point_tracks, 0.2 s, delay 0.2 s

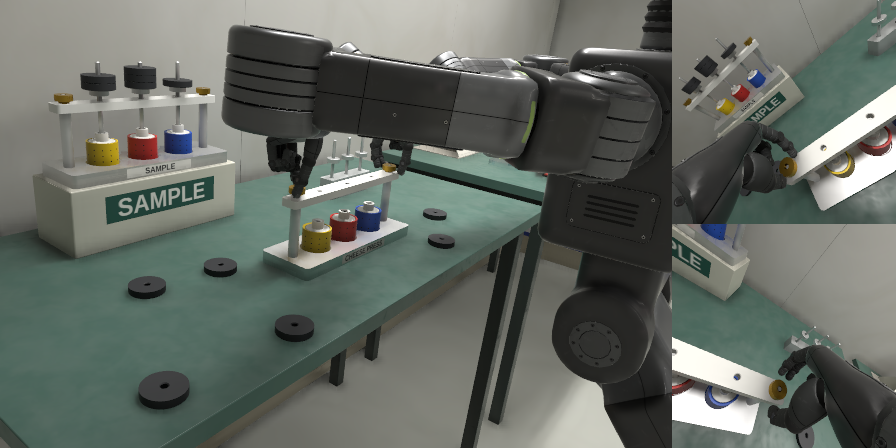R 114 -124 1162, -9 93 36, -65 -33 69, 46, tips 15 16 124, 23 77 125, 7 78 125, -10 40 66, -21 39 59. L -66 -65 936, -8 93 35, 77 28 -57, 5, tips -3 -32 124, 31 -61 126, 7 -45 69, -10 -42 61, -21 -41 55. Base. Camera 1272, 9 -93 -35
0: (396.8, 106.5, 1.119)
1: (400.9, 168.0, 1.139)
2: (378.5, 160.1, 1.185)
3: (0.015, 0.016, 0.124)
4: (0.023, 0.077, 0.125)
5: (0.007, 0.078, 0.125)
6: (-0.010, 0.040, 0.066)
7: (-0.021, 0.039, 0.059)
10: (300.5, 113.5, 0.895)
11: (301.8, 186.5, 0.929)
12: (290.8, 182.9, 0.944)
13: (-0.003, -0.032, 0.124)
14: (0.031, -0.061, 0.126)
15: (0.007, -0.045, 0.069)
16: (-0.010, -0.042, 0.061)
17: (-0.021, -0.041, 0.055)
base: (0.000, 0.000, 0.000)

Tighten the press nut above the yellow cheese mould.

0: (397.2, 106.4, 1.119)
1: (401.1, 167.9, 1.139)
2: (378.7, 160.0, 1.184)
4: (0.023, 0.077, 0.126)
5: (0.006, 0.077, 0.125)
7: (-0.021, 0.040, 0.059)
10: (301.0, 113.6, 0.895)
11: (305.0, 187.5, 0.925)
12: (288.4, 182.1, 0.947)
13: (0.014, -0.025, 0.124)
14: (0.015, -0.068, 0.126)
